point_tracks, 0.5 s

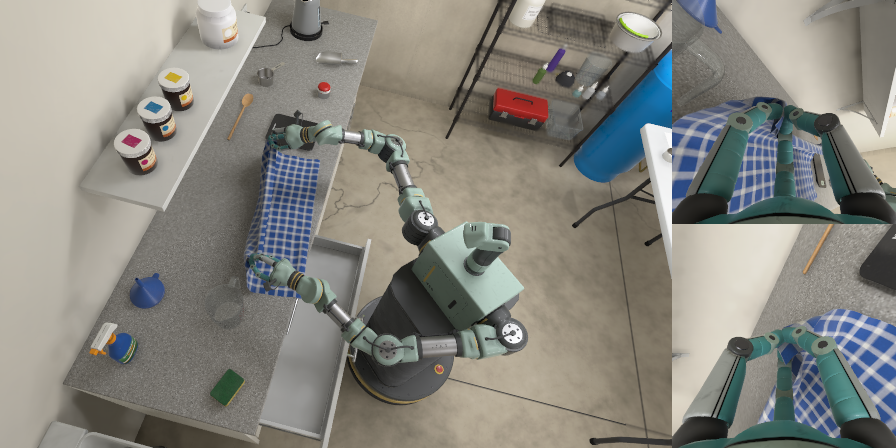R -252 -333 1628, -88 0 48, 39 57 72, 0, tips 0 -6 146, 7 0 147, -8 6 146. L -269 114 1366, -86 -41 30, -2 -57 -82, 0, tips 0 7 147, 9 -5 147, -6 -2 147. Camera 2348, 10 -50 -86
0: (296.6, 135.4, 1.571)
1: (269.9, 136.8, 1.621)
2: (272.5, 140.4, 1.635)
3: (0.000, -0.006, 0.146)
4: (0.007, 0.000, 0.147)
5: (-0.008, 0.006, 0.146)
10: (283.6, 273.7, 1.330)
11: (253.2, 256.1, 1.358)
12: (254.3, 259.1, 1.374)
13: (0.000, 0.007, 0.147)
14: (0.009, -0.005, 0.147)
15: (-0.006, -0.002, 0.147)

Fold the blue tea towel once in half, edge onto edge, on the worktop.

0: (307.3, 144.8, 1.620)
1: (279.2, 146.3, 1.663)
2: (287.7, 155.7, 1.703)
3: (0.000, 0.022, 0.126)
4: (-0.027, -0.016, 0.115)
5: (0.025, -0.015, 0.116)
10: (295.6, 278.1, 1.373)
11: (263.5, 262.4, 1.397)
12: (269.1, 272.0, 1.446)
13: (0.000, -0.023, 0.126)
14: (-0.028, 0.016, 0.114)
15: (0.029, 0.016, 0.114)
